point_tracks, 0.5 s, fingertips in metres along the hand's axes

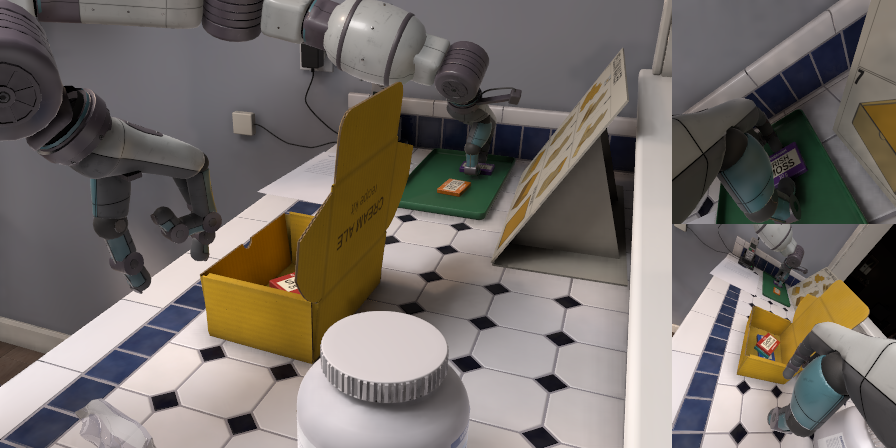R -167 34 680, 7 89 46, 70 -37 61, 31, tips 21 22 154, 22 93 154, 9 54 93. L 291 -113 1400, 1 91 40, -37 38 -85, 26, tips 24 -25 135, 25 -88 135, 9 -54 91. Base. Camera 474, 0 -91 -41
0: (145.8, 144.9, 0.625)
1: (147.0, 267.3, 0.664)
2: (189.9, 247.2, 0.695)
3 thumb: (0.021, 0.022, 0.154)
4 index: (0.022, 0.093, 0.154)
5 middle: (0.009, 0.054, 0.093)
10: (480.2, 111.8, 1.352)
11: (473.6, 172.1, 1.381)
12: (477.8, 165.2, 1.420)
13 thumb: (0.024, -0.025, 0.135)
14 index: (0.025, -0.088, 0.135)
15 middle: (0.009, -0.054, 0.091)
base: (0.000, 0.000, 0.000)

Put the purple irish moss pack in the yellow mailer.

4 index: (0.021, 0.093, 0.154)
10: (480.9, 96.8, 1.341)
11: (475.0, 156.7, 1.377)
12: (477.7, 152.6, 1.402)
13 thumb: (0.025, -0.031, 0.132)
14 index: (0.026, -0.083, 0.134)
15 middle: (0.009, -0.054, 0.083)
